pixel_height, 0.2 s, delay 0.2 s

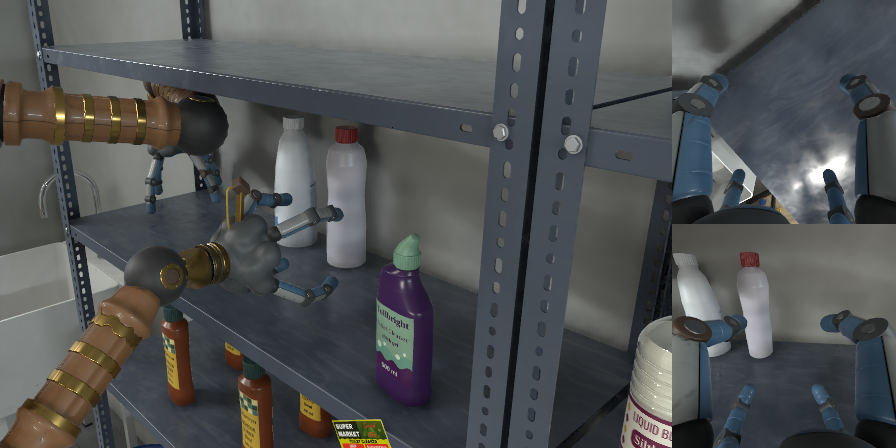R -52 379 971, 67 11 73, 47 71 -53, 141, tips 0 -81 179, 80 0 179, 0 80 179, -80 0 179. L -384 462 1526, 12 99 2, 80 -9 -59, 195, tips 0 110 179, 110 0 179, 0 -110 179, -110 0 179. Camera 498, 0 34 94, 100 0 0

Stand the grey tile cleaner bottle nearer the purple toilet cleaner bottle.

R309224117500489500501t500499500i500500500m500500500r500500500 L185192036500500500500
